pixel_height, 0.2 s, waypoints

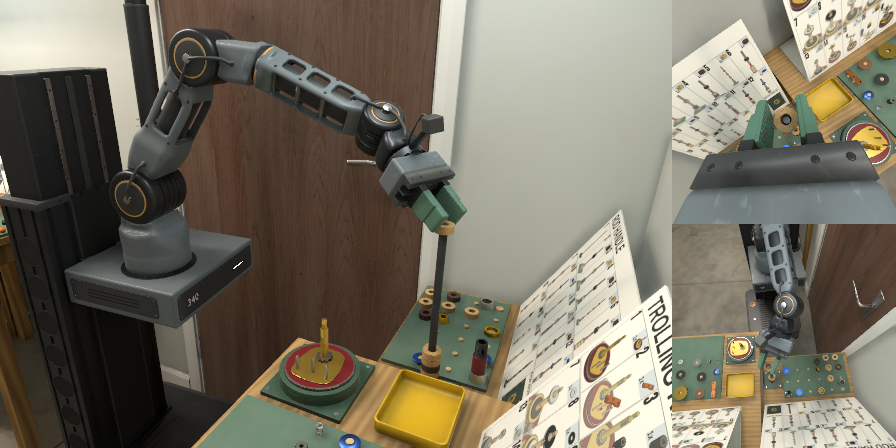R 164 244 656, 48 56 -67, -81 0 -58, 30. Base. Camera 567, 0 37 93, 100 -1 0

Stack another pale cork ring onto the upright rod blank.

R442235291500500500471 B500500500
